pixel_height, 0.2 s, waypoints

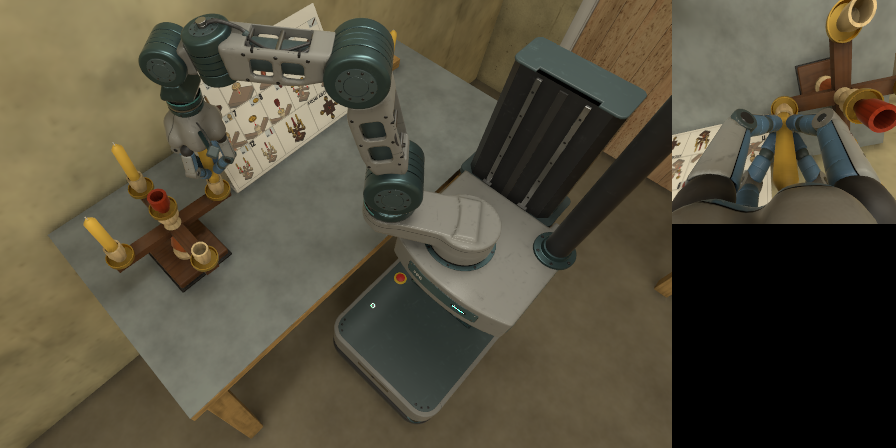R -247 706 562, 0 100 -1, -97 0 23, 16, tips 0 -16 157, 17 0 157, 0 19 158, -18 0 157. Base. Camera 938, 1 86 52, 100 -1 0

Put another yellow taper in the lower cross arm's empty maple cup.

R209167221500500500485t500507497i489500495m498486493r513500494 B500500500
